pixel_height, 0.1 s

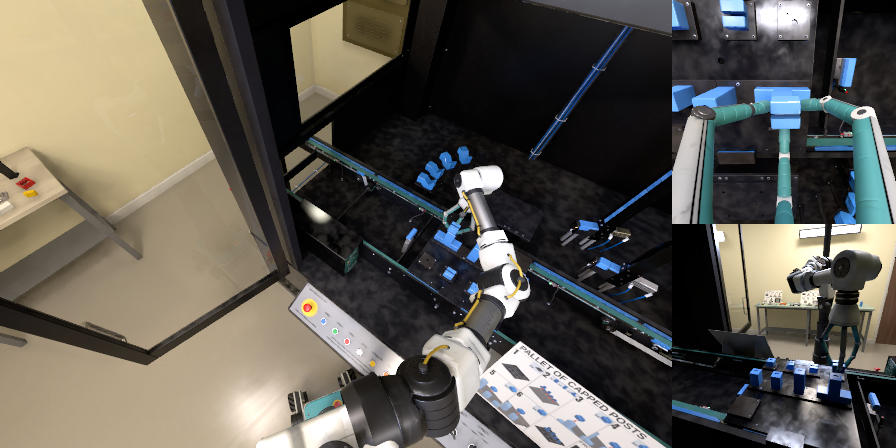R 492 982 655, -2 100 0, -35 0 94, 35, tips 0 -24 199, 24 15 199, -16 10 199. Base. Camera 1277, 0 83 56, 100 1 0

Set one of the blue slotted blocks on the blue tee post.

R455225289501500498485t500515496i484486495m511492496 B500500500
